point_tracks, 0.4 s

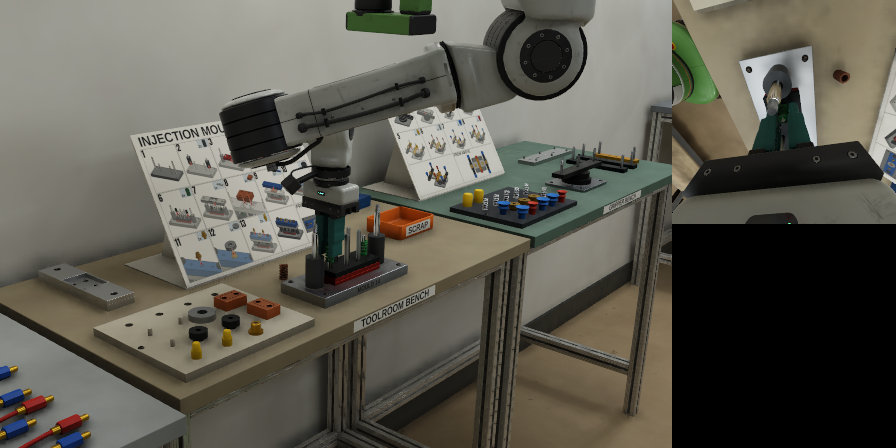R -11 44 1509, -2 96 30, -75 -21 63, 16. Base. Camera 570, 2 -95 -30
0: (329.9, 182.9, 1.473)
1: (336.2, 249.3, 1.497)
2: (321.4, 244.8, 1.520)
base: (0.000, 0.000, 0.000)

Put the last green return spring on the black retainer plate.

0: (329.7, 189.1, 1.477)
1: (339.1, 256.2, 1.496)
2: (318.2, 249.7, 1.528)
